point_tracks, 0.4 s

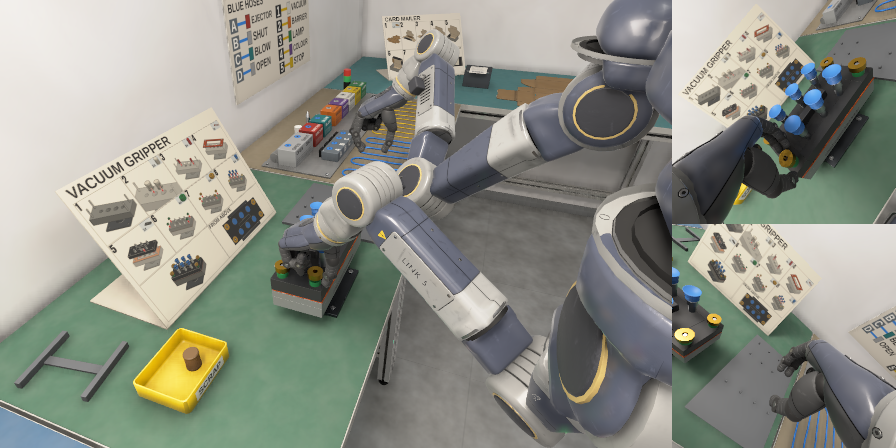R 86 -179 966, -1 82 57, -97 -13 18, 37, tips 15 21 124, 24 73 125, 6 73 126, -10 41 66, -22 39 60. L -35 82 713, 0 82 57, 74 38 -55, 36, tips 15 -21 124, 23 -73 125, 6 -72 125, -10 -41 64, -21 -39 57. Base. Camera 1411, 0 -82 -57
0: (375.5, 93.1, 0.897)
1: (384.6, 146.4, 0.961)
2: (360.2, 143.9, 0.971)
3: (0.015, 0.021, 0.124)
4: (0.024, 0.073, 0.125)
5: (0.006, 0.073, 0.126)
6: (-0.010, 0.041, 0.066)
7: (-0.022, 0.039, 0.060)
10: (312.0, 212.4, 0.644)
11: (326.1, 279.2, 0.697)
12: (302.5, 264.4, 0.728)
13: (0.015, -0.021, 0.124)
14: (0.023, -0.073, 0.125)
15: (0.006, -0.072, 0.125)
16: (-0.010, -0.041, 0.064)
17: (-0.021, -0.039, 0.057)
base: (0.000, 0.000, 0.000)

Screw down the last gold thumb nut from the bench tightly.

0: (375.8, 93.0, 0.897)
1: (385.0, 146.4, 0.961)
2: (360.4, 143.9, 0.971)
3: (0.015, 0.020, 0.124)
4: (0.024, 0.072, 0.125)
6: (-0.010, 0.041, 0.065)
7: (-0.021, 0.039, 0.060)
10: (312.9, 212.2, 0.645)
11: (331.1, 270.4, 0.715)
12: (298.5, 272.3, 0.711)
14: (0.023, -0.072, 0.125)
15: (0.006, -0.071, 0.125)
16: (-0.010, -0.041, 0.066)
17: (-0.021, -0.039, 0.060)
